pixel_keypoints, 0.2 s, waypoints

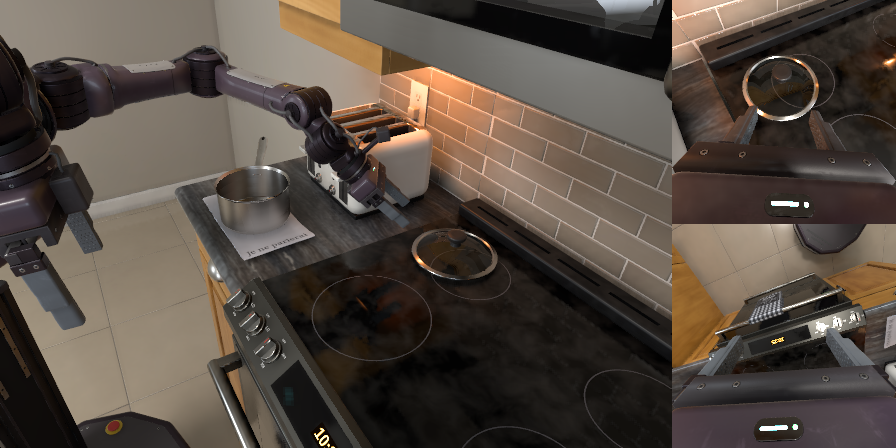R -262 52 501, 14 80 58, -25 -54 80, 110. L 135 -28 995, 73 60 32, -11 56 -82, 68. Camera 646, 0 -83 -56

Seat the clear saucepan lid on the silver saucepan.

R185424499233640500255521500 L547435497593502503587467503
